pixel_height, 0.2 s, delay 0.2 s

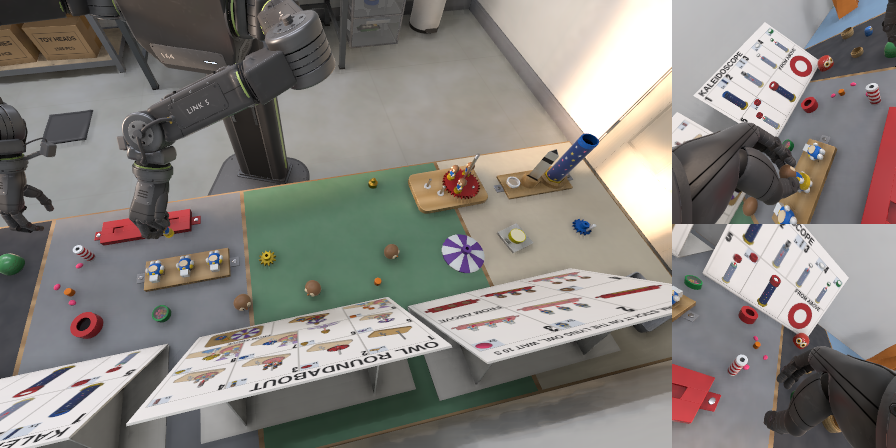R -627 620 362, 0 100 1, -15 1 -99, 36, tips 12 15 104, 19 63 106, 6 64 106, -8 34 55, -18 33 50. L -351 591 329, 0 100 -1, 28 1 96, 13, tips 13 -26 104, 21 -49 105, 6 -53 105, -9 -36 47, -18 -36 43. Base. Camera 726, 2 87 50, 100 -3 0

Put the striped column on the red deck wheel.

R063239085499496500501t500500500i500500500m500500500r500500499l500500500 L162223138501500500487t501483494i498508497m499510496r500500500l500500500 B500500500
